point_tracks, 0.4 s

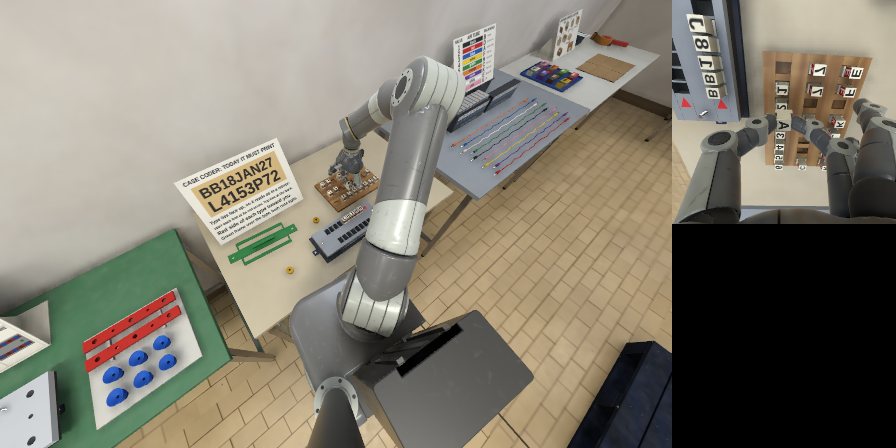R 57 -187 1005, -1 51 86, -60 -69 41, 15, tips 0 -20 175, 30 98 175, 0 18 177, -30 101 174. Base. Camera 872, 0 -53 -85
0: (349.4, 161.3, 0.902)
1: (350.2, 183.8, 0.998)
2: (345.3, 179.0, 1.012)
3: (0.000, -0.020, 0.175)
4: (0.030, 0.098, 0.175)
5: (0.000, 0.018, 0.177)
6: (-0.030, 0.101, 0.174)
base: (0.000, 0.000, 0.000)

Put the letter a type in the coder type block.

0: (344.3, 178.2, 0.853)
1: (344.6, 199.2, 0.951)
2: (341.6, 196.1, 0.959)
3: (0.000, -0.013, 0.173)
4: (0.030, 0.095, 0.176)
5: (0.000, 0.005, 0.173)
